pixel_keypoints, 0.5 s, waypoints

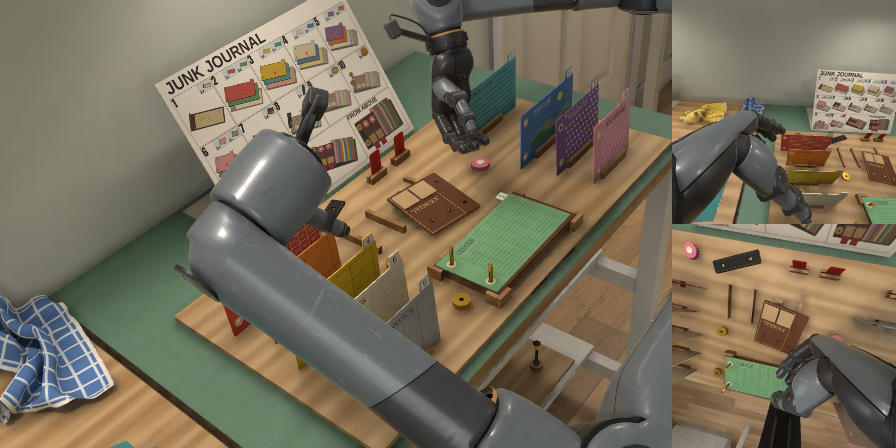R 199 -132 1170, 34 79 -51, -3 55 84, 19, tips 17 29 124, 25 65 125, 6 65 125, -14 65 121. L -51 1 823, 44 27 85, 88 6 -48, 96, tips 17 13 122, 29 -106 123, 6 -107 125, -18 -107 121. Base. Camera 1581, -14 -78 -61

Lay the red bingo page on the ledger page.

R536278428560388462545401468t500496500i500503500m500503500r500503500 L388447500 B500500500
